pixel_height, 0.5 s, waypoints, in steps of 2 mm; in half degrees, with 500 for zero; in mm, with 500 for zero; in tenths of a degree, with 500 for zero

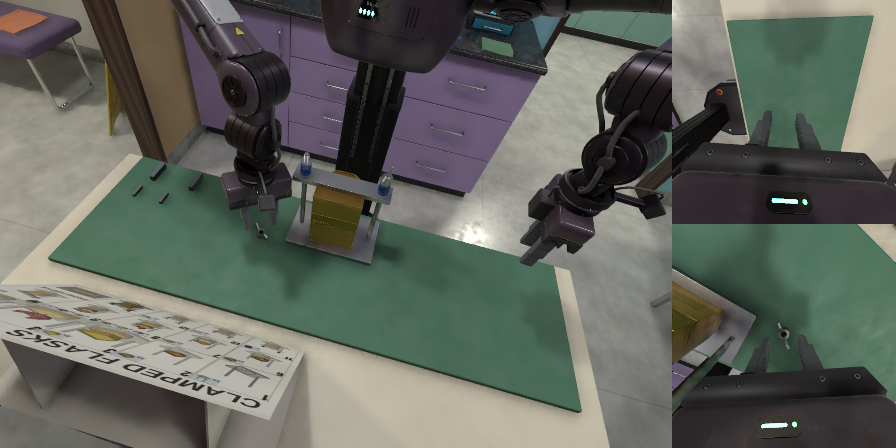R -82 543 435, 0 100 0, -92 0 -40, 39. L 382 442 337, 0 100 0, -35 0 -94, 34. Base. Camera 1466, 10 77 63, 99 -12 0

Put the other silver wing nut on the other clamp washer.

R260230444 L528248512500500500500 B500500500
